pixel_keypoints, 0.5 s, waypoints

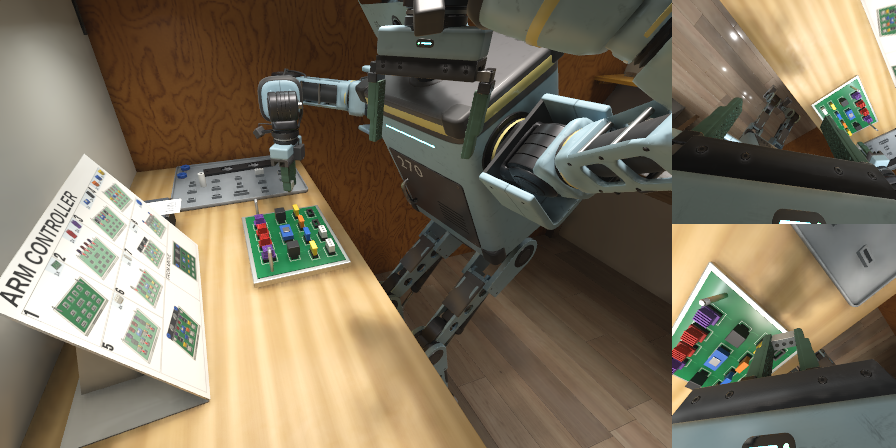R -129 -113 912, 0 83 55, 24 -54 81, 29. L 105 -108 413, 0 84 54, -85 -29 45, 110. Base. Camera 1293, 0 -84 -54

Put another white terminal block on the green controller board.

R473400415477471423474460418 L597206500
